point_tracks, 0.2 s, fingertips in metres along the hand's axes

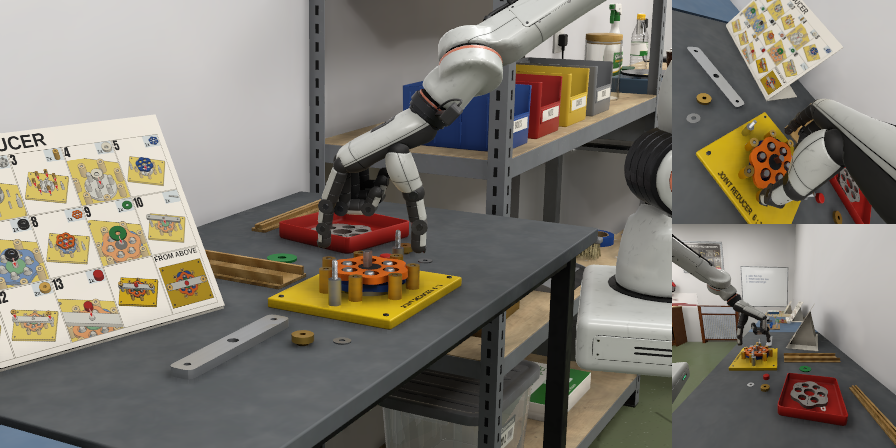R 50 19 1630, -1 96 28, -98 -5 17, 80, tips 22 -3 177, 22 135 179, 9 62 105, -14 57 93, -30 55 85. Base. Camera 501, 0 -97 -24
0: (370.7, 155.6, 1.597)
1: (403.8, 238.2, 1.621)
2: (335.7, 234.3, 1.639)
3 thumb: (0.022, -0.003, 0.177)
4 index: (0.022, 0.135, 0.179)
5 middle: (0.009, 0.062, 0.105)
6 ring: (-0.014, 0.057, 0.093)
7 little: (-0.030, 0.055, 0.085)
base: (0.000, 0.000, 0.000)

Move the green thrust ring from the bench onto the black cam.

0: (365.7, 144.4, 1.606)
1: (394.2, 226.9, 1.628)
2: (335.8, 223.1, 1.647)
3 thumb: (0.021, 0.007, 0.176)
4 index: (0.021, 0.126, 0.178)
7 little: (-0.030, 0.055, 0.084)
